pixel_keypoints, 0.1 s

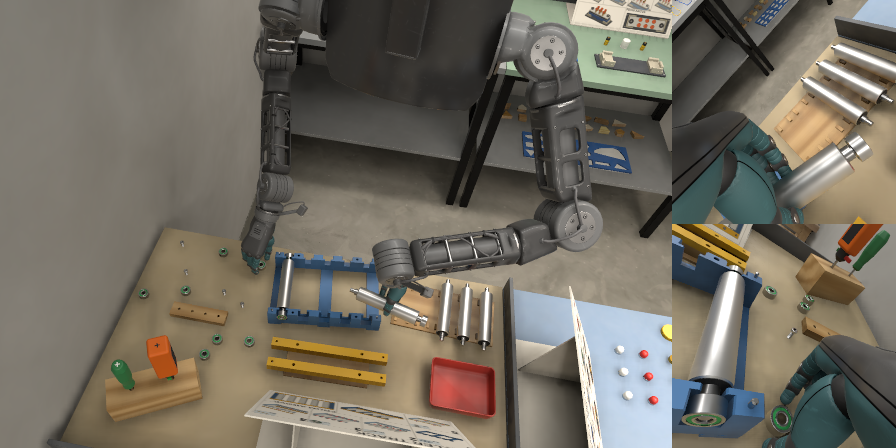R -200 107 1440, -6 63 78, -46 67 -58, 23, tips 15 21 124, 15 74 126, 6 43 74, -10 40 66. L 123 183 1206, -21 79 57, -40 47 -79, 26, tips 15 -27 124, 21 -68 125, 4 -68 125, -13 -68 122. Base. Camera 1211, 6 -63 -78

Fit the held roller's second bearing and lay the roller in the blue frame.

R423517500429551498422564502t500505500i500493500m500500500r500500500 L568560500551625505555613495t500480494i499512497m501507498r500502500 B500500500
